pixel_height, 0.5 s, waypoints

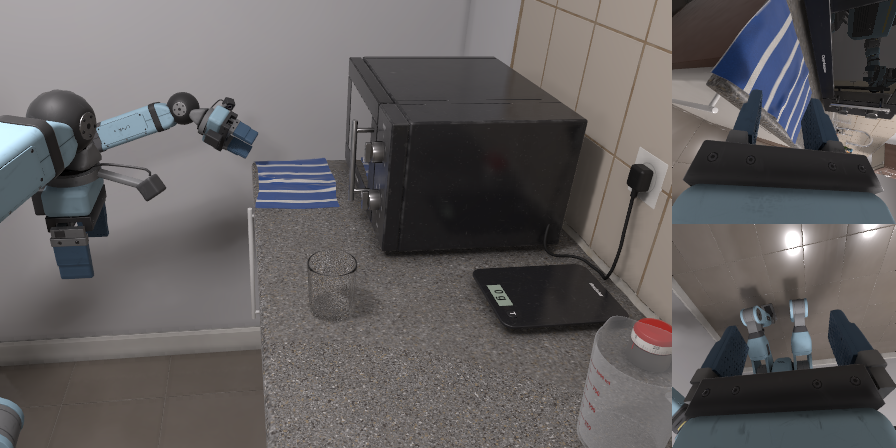R -317 431 701, 0 100 0, 14 0 -99, 94. L -194 555 1401, 89 44 -13, 33 -81 -48, 48. Camera 617, 2 48 88, 100 -3 0

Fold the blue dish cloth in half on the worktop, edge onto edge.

R084247186 L236151023459465457500
